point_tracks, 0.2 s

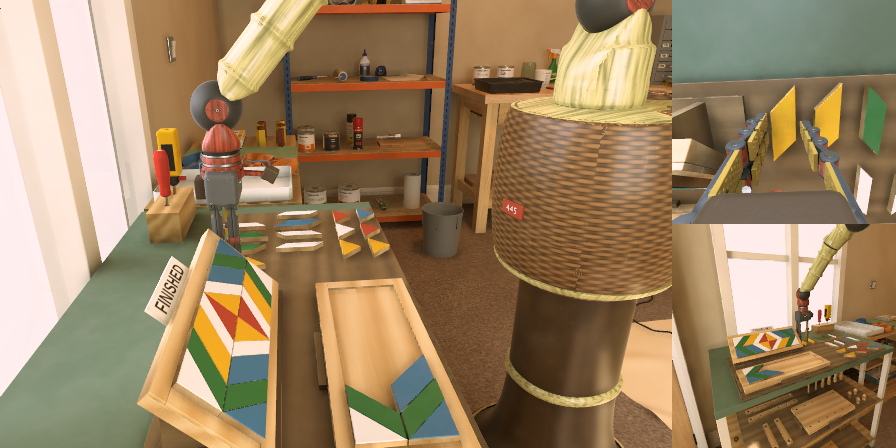R -188 71 907, 1 93 37, -10 -36 93, 43. Base. Camera 445, -1 -93 -37
0: (224.6, 199.0, 0.863)
1: (228.9, 270.2, 0.877)
2: (232.3, 254.8, 0.936)
base: (0.000, 0.000, 0.000)

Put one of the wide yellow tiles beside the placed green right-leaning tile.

0: (224.4, 202.7, 0.865)
1: (228.6, 273.6, 0.880)
2: (232.0, 258.1, 0.939)
